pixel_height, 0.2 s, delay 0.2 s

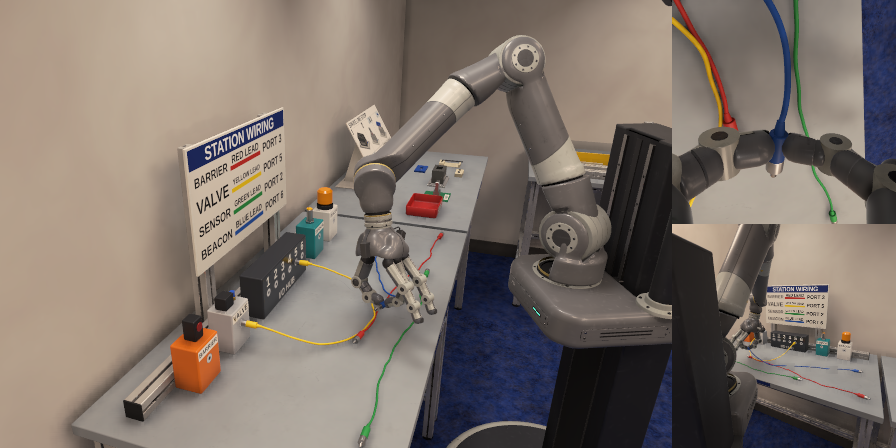R 114 615 1002, 11 96 -25, 78 -24 -58, 5, tips 0 -19 158, 30 94 177, 0 9 160, -30 96 176. Base. Camera 699, 0 39 92, 100 -1 0

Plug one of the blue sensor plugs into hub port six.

R361278086478556485495t500517490i500500500m500475483r500500500 B500500500
